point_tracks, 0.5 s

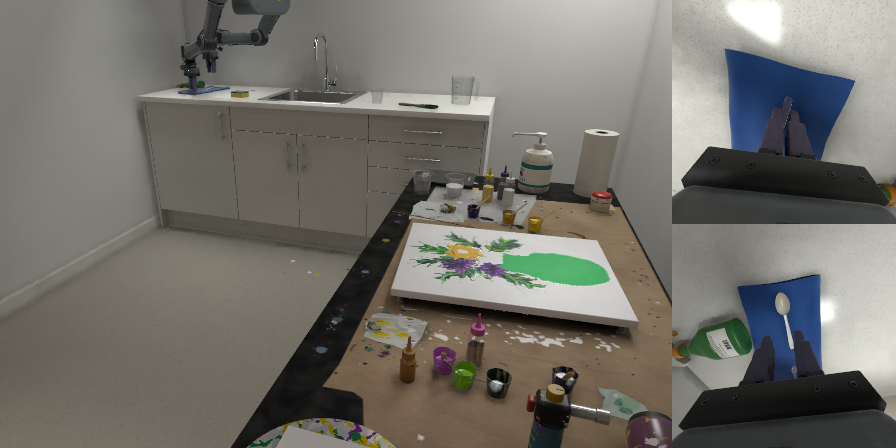R -817 -1008 3228, 1 92 39, 87 18 -45, 30. L -905 -866 3118, 0 92 39, -87 -19 45, 10. Base. Camera 617, 0 -92 -39
0: (208.9, 50.5, 3.182)
1: (208.0, 69.6, 3.239)
2: (213.7, 70.0, 3.217)
10: (190.3, 67.0, 3.071)
11: (190.8, 86.6, 3.124)
12: (194.3, 86.9, 3.111)
base: (0.000, 0.000, 0.000)

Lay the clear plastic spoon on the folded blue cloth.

0: (208.8, 50.6, 3.182)
1: (207.9, 69.7, 3.239)
2: (213.7, 70.0, 3.217)
10: (190.5, 68.9, 3.075)
11: (189.8, 88.3, 3.133)
12: (195.7, 88.8, 3.111)
